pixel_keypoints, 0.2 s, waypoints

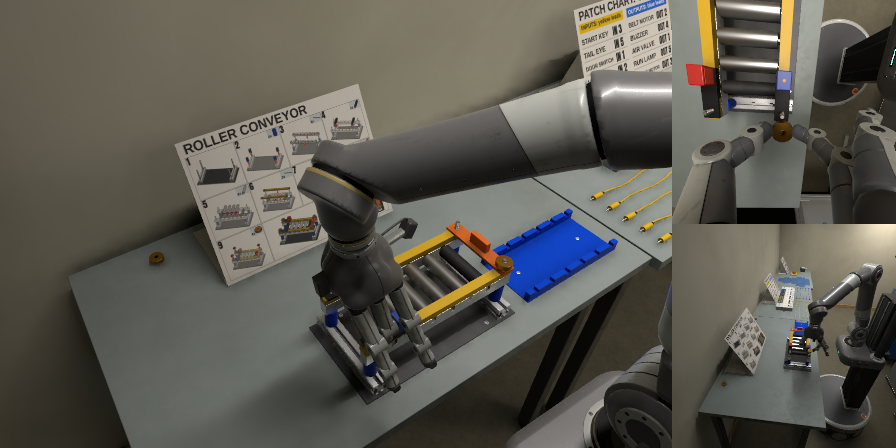R 47 147 810, 14 70 70, 55 53 -64, 24, tips 0 -27 176, 30 103 173, 0 20 178, -30 99 175. Base. Camera 1635, -1 -74 -67

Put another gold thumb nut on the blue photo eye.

R524568506527634499538653511t500509497i500505497m500486495r500500500 B500500500
